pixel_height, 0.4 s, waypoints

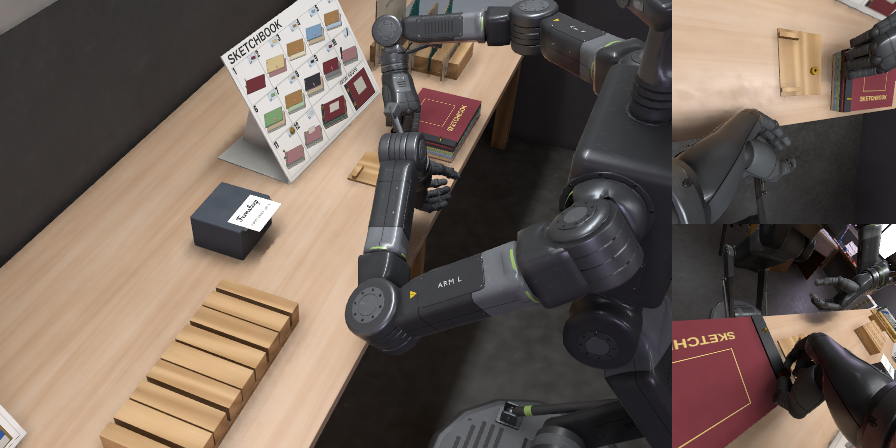R 154 976 1419, 0 100 0, 24 0 -97, 4, tips 18 32 106, 18 60 108, 7 43 72, -10 40 64, -21 39 58. L 216 927 1185, 83 38 41, 51 -82 -25, 18, tips 15 -30 125, 21 -64 126, 4 -63 126, -12 -64 122, -27 -66 109. Base. Camera 1016, 0 66 75, 100 0 0

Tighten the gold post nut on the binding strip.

R405132039500556500496t501509497i502492496m500500496r500500496l501501496 L446179089500500500499t500500500i500500500m500499500r500499500l500500500 B500500500
